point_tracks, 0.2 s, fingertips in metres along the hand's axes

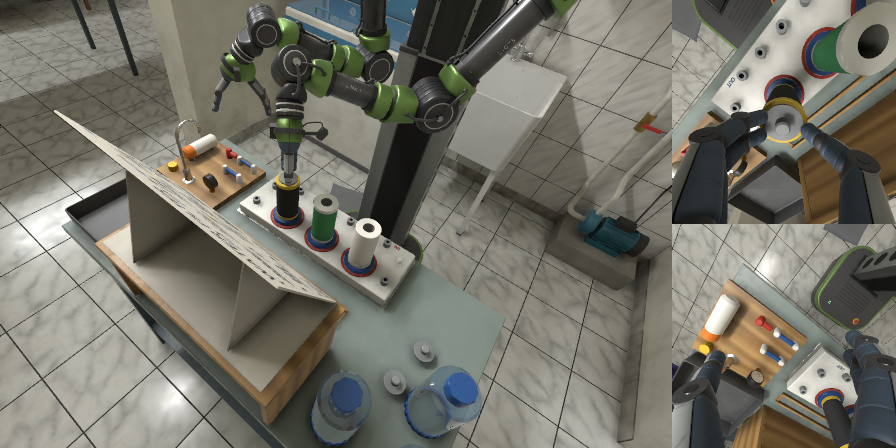R -271 -336 965, -12 64 76, 99 -2 17, 126, tips 0 -75 145, 12 74 146, -12 74 146. L -116 -125 813, -12 64 76, 7 77 -64, 36, tips 0 27 146, 12 -26 147, -12 -26 146. Base. Camera 750, 12 -64 -76
0: (237.0, 65.6, 0.874)
1: (215.0, 106.0, 0.953)
2: (267.1, 108.0, 0.978)
3 thumb: (0.000, -0.075, 0.145)
4 index: (0.012, 0.074, 0.146)
5 middle: (-0.012, 0.074, 0.146)
10: (288.6, 129.8, 0.723)
11: (287.4, 179.6, 0.796)
12: (287.9, 164.2, 0.831)
13 thumb: (0.000, 0.027, 0.146)
14 index: (0.012, -0.026, 0.147)
15 middle: (-0.012, -0.026, 0.146)
base: (0.000, 0.000, 0.000)

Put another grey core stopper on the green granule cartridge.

0: (237.1, 65.6, 0.874)
1: (215.0, 106.0, 0.953)
2: (267.1, 108.0, 0.978)
10: (288.8, 126.1, 0.715)
11: (287.6, 176.8, 0.788)
12: (288.1, 161.2, 0.824)
13 thumb: (0.000, 0.028, 0.145)
14 index: (0.012, -0.027, 0.147)
